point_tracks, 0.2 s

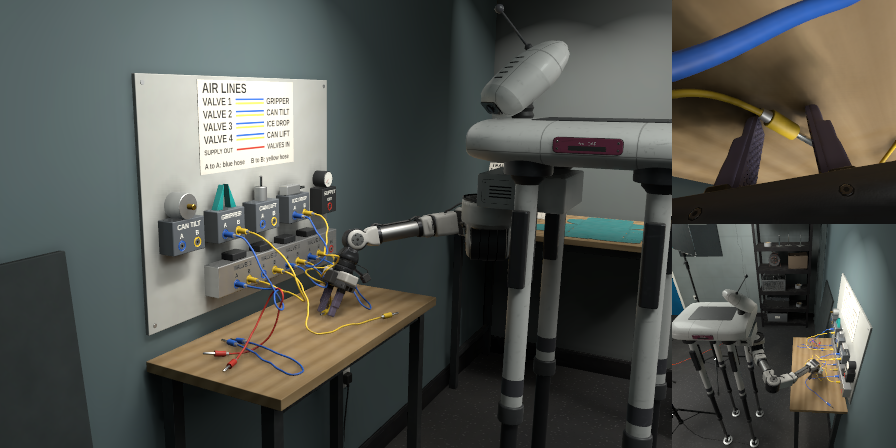R -27 252 1938, -37 92 -12, 63 15 -76, 38. Base. Camera 1491, 0 -98 -19
0: (340.8, 271.1, 1.953)
1: (319.7, 306.9, 1.960)
2: (331.9, 311.8, 1.916)
base: (0.000, 0.000, 0.000)

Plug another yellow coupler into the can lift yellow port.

0: (340.6, 272.7, 1.953)
1: (319.6, 308.5, 1.961)
2: (331.8, 313.5, 1.917)
